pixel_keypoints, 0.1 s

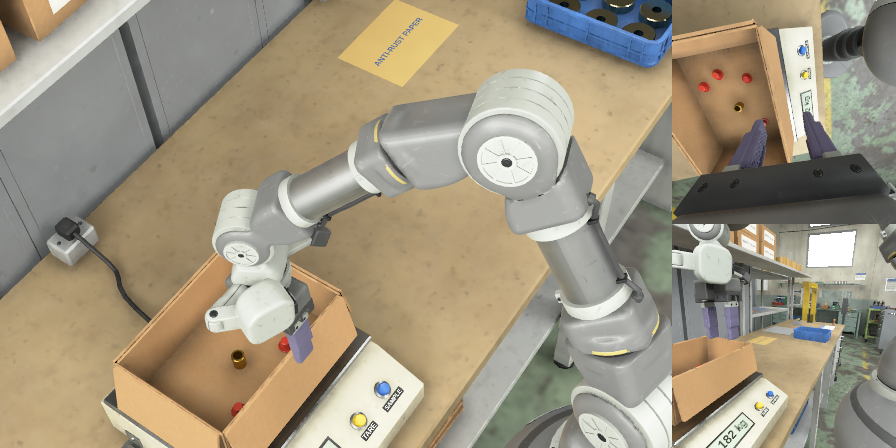R -67 148 1330, 14 64 75, 80 37 -47, 52. Camera 1389, -7 -61 -79

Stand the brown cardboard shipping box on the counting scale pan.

R431571482429641483472676482
